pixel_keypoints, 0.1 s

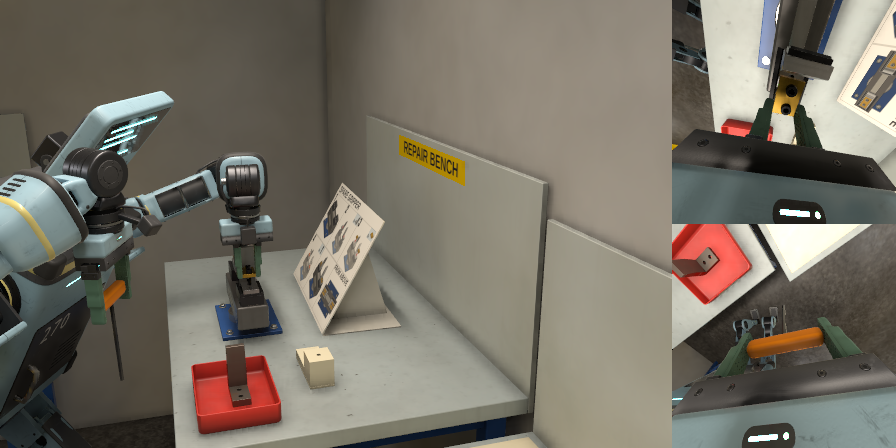R -349 123 1059, 2 96 28, -9 28 -96, 89. L -195 107 1520, 2 96 28, 97 -9 24, 30. Base. Camera 1546, -2 -96 -28

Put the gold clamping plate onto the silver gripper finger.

R268507500289598496263636505 L409494501417570499408571503
